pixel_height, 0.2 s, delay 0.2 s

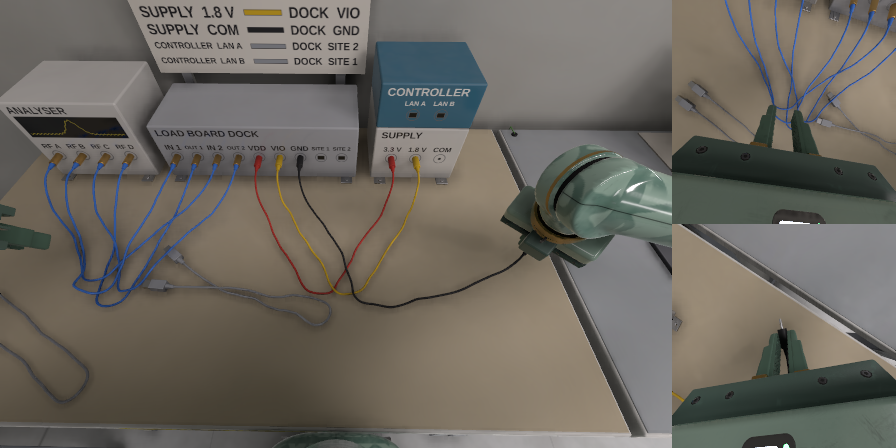R 314 415 268, 30 91 29, 71 -1 -71, 11. L -407 339 223, -1 92 40, 100 0 1, 22. Base. Head 0 54. Camera 470, 0 80 59, 100 0 0

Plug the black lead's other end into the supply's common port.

R502198095499462501489 L025240131 B500500500 E500499
